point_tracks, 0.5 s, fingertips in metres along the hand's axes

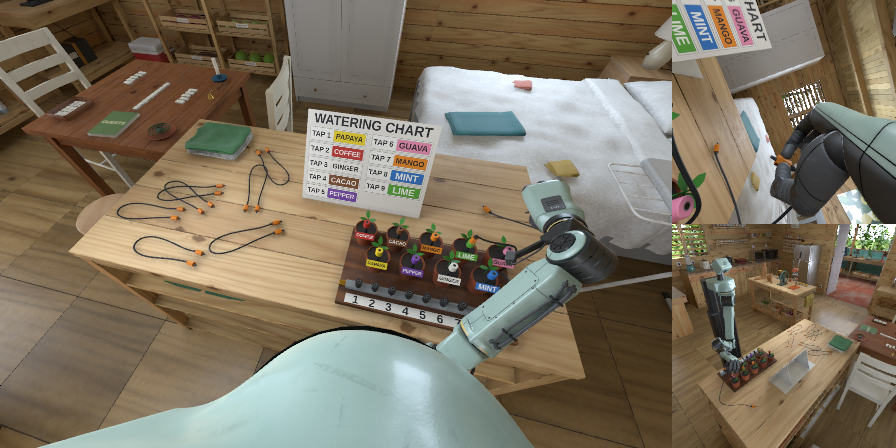R 502 -35 674, 55 11 83, -11 -97 21, 1, tips 23 41 129, 24 68 131, 8 54 76, -14 52 67. Base. Camera 1548, 0 -61 -79
0: (539.3, 200.1, 0.575)
1: (536.6, 213.0, 0.672)
2: (534.4, 205.0, 0.676)
3 thumb: (0.023, 0.041, 0.129)
4 index: (0.024, 0.068, 0.131)
5 middle: (0.008, 0.054, 0.076)
6 ring: (-0.014, 0.052, 0.067)
base: (0.000, 0.000, 0.000)

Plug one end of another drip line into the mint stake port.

0: (539.7, 217.9, 0.550)
1: (545.5, 222.2, 0.639)
2: (541.3, 214.5, 0.644)
3 thumb: (0.023, 0.046, 0.127)
4 index: (0.025, 0.061, 0.128)
5 middle: (0.008, 0.054, 0.075)
